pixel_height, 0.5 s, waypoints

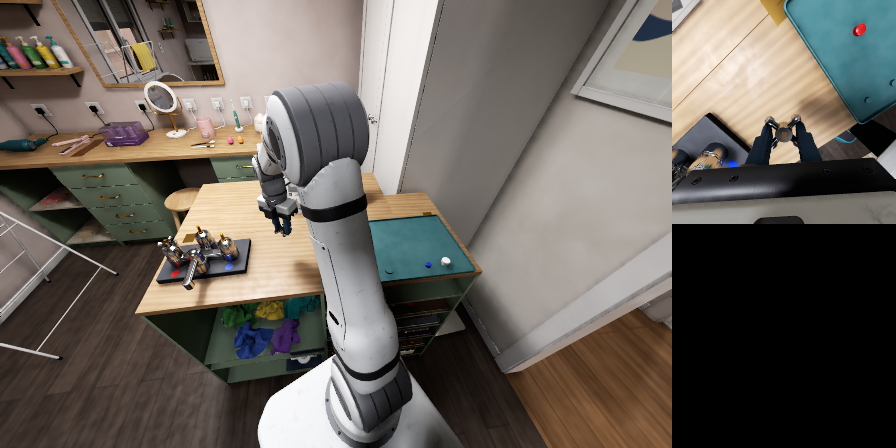R -173 516 536, 1 100 -1, 90 -1 -44, 30. Base. Head -31 43. Camera 657, 0 68 74, 100 0 0

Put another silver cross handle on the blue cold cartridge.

R219224174500518500492 B500500500 E501500
